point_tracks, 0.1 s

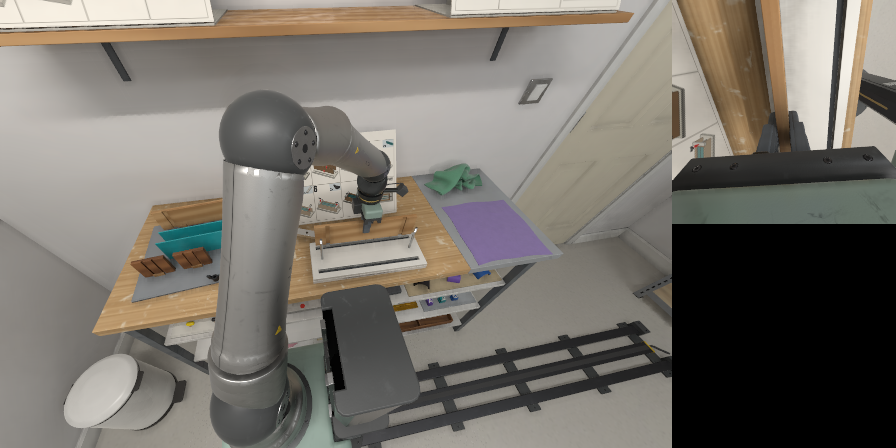R 91 9 745, 0 67 74, 16 73 -66, 12. Base. Head -100 48. Camera 1526, 0 -67 -74
0: (368.6, 196.9, 0.656)
1: (363.2, 222.1, 0.756)
2: (365.6, 229.7, 0.735)
base: (0.000, 0.000, 0.000)
head: (-1.745, 0.838)

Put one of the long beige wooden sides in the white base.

0: (368.1, 200.1, 0.665)
1: (363.3, 226.0, 0.761)
2: (364.8, 230.7, 0.747)
